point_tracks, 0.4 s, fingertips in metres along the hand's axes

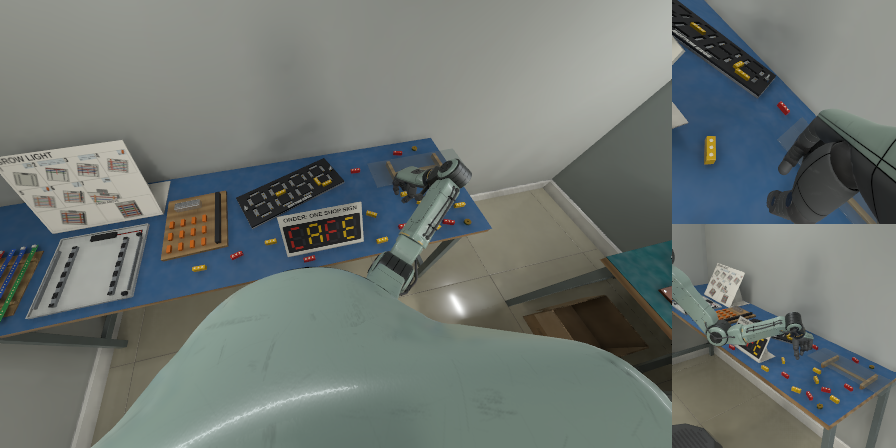R 256 -113 887, -1 49 87, -50 -76 42, 12, tips 19 34 149, 20 78 150, 8 52 89, -13 49 79. Base. Camera 799, 0 -51 -86
0: (408.8, 173.8, 0.783)
1: (402.3, 197.4, 0.881)
2: (397.2, 191.6, 0.894)
3 thumb: (0.019, 0.034, 0.149)
4 index: (0.020, 0.078, 0.150)
5 middle: (0.008, 0.052, 0.089)
6 ring: (-0.013, 0.049, 0.079)
base: (0.000, 0.000, 0.000)

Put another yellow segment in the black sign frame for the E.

0: (432.1, 186.2, 0.762)
1: (423.1, 209.2, 0.859)
2: (417.5, 203.2, 0.873)
3 thumb: (0.019, 0.035, 0.149)
5 middle: (0.008, 0.053, 0.089)
